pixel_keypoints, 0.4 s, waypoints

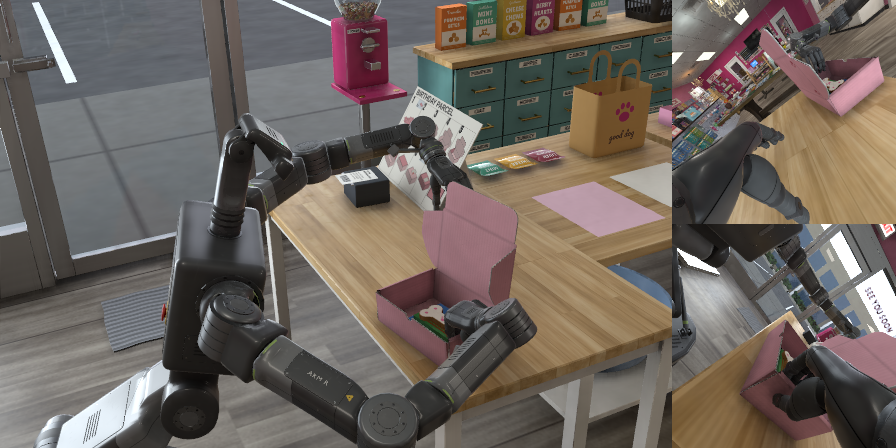R 253 242 1535, 9 63 77, -57 -61 55, 5, tips 15 35 125, 24 53 126, 4 55 125, -13 57 122, -28 59 109. L 287 -33 1926, 16 96 22, -41 -14 90, 96, tips 15 12 123, 21 -104 125, 4 -107 126, -13 -107 121, -28 -104 102. Base. Camera 1738, -5 -89 -45

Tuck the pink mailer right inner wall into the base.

R623626504627678504622667503t504536483i495481491m501492496r501494497l502497499 L605410500t501500500i500498500m500500500r500500500l500500500 B500500500
